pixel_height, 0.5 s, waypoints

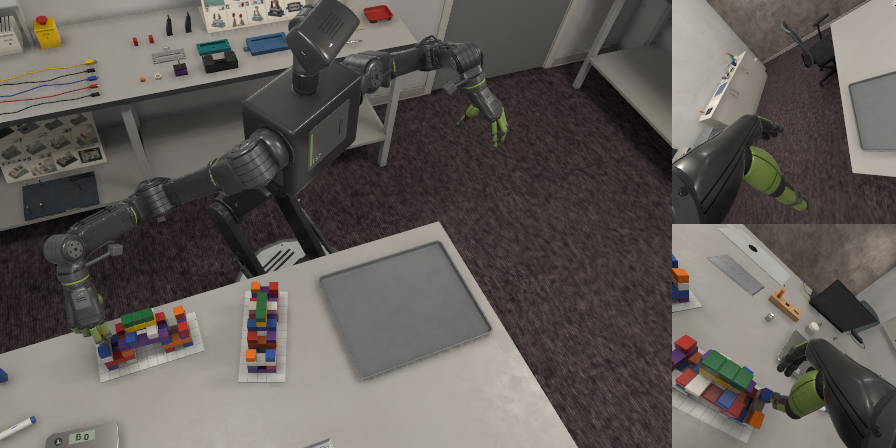R -488 1265 595, 0 100 0, 38 0 -93, 31, tips 14 24 124, 23 70 125, 6 70 125, -10 41 66, -21 40 58. L 463 1102 1137, 0 100 0, -79 0 61, 96, tips 15 12 123, 21 -106 124, 4 -106 125, -13 -107 122, -28 -104 102. Base. Camera 1469, 5 81 59, 100 -6 0

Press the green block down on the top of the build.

R133309208500501499500t500500500i500500500m500500500r500499500l500499501 L477132367500500500500 B500500500
